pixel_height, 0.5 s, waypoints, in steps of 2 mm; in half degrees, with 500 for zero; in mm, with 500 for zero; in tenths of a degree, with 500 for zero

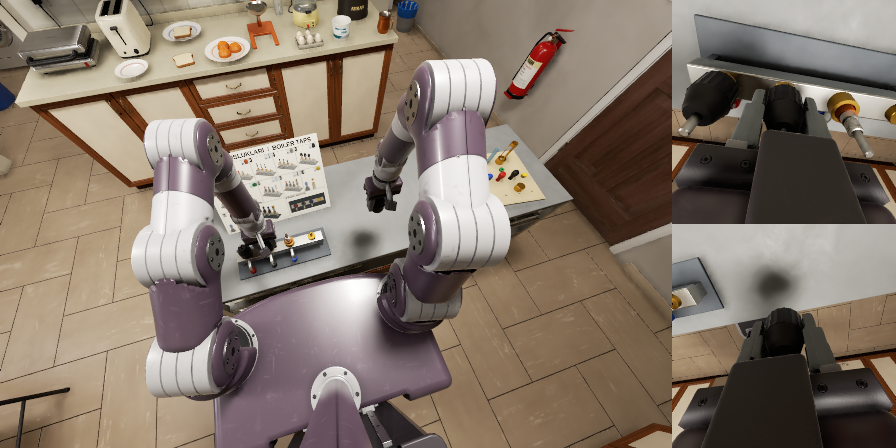R 131 667 419, 0 100 0, 96 0 27, 41. L -237 784 330, 0 100 0, 96 0 28, 42. Base. Camera 1714, 0 89 46, 100 0 0

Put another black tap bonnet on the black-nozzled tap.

R377203524500500500496 L265245464500500500497 B500500500
